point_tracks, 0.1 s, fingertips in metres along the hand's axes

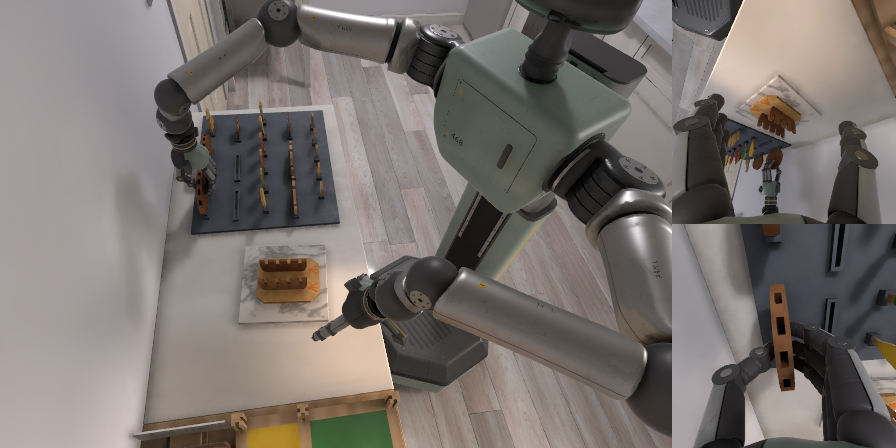R -372 -110 1119, 0 58 81, 99 -10 7, 10, tips 0 -15 145, 23 12 147, 0 13 146, -23 13 147. L 18 175 824, -34 28 90, -69 57 -44, 126, tips 0 76 145, 23 -74 147, 0 -74 147, -23 -74 147. Base. Camera 954, 4 -58 -81
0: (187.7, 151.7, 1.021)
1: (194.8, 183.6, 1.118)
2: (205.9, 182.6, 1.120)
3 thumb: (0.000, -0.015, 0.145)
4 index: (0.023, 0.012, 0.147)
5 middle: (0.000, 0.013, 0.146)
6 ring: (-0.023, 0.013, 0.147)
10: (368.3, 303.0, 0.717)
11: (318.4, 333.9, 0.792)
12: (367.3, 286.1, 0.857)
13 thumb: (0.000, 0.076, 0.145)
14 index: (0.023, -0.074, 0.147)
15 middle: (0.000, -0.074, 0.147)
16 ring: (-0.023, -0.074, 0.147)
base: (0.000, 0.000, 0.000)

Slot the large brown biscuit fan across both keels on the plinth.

0: (187.6, 151.6, 1.020)
1: (196.6, 183.3, 1.117)
2: (203.9, 182.7, 1.119)
3 thumb: (0.000, 0.000, 0.139)
4 index: (0.023, 0.003, 0.144)
5 middle: (0.000, 0.007, 0.144)
6 ring: (-0.023, 0.004, 0.144)
10: (368.4, 303.1, 0.717)
11: (318.5, 334.0, 0.792)
12: (367.4, 286.2, 0.857)
